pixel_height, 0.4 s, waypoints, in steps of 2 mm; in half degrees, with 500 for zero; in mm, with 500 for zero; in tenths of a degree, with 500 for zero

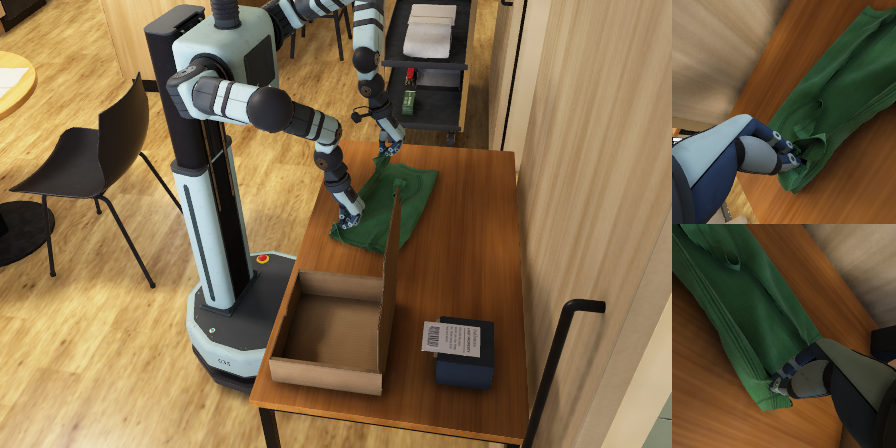R -16 1024 1214, -31 94 13, 87 34 -37, 0, tips 10 32 105, 14 42 105, 3 44 106, -10 38 103. L 100 968 1430, -25 96 11, -89 -27 36, 0, tips 12 -31 106, 18 -42 105, 4 -41 106, -11 -38 102. Base. Camera 1869, -3 65 76, 100 4 0

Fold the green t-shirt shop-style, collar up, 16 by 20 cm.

R349222422505500514500t505520493i502489495m500494497r500500500 L394157445505500512500t502480493i498512495m500505498r500499500 B500500500
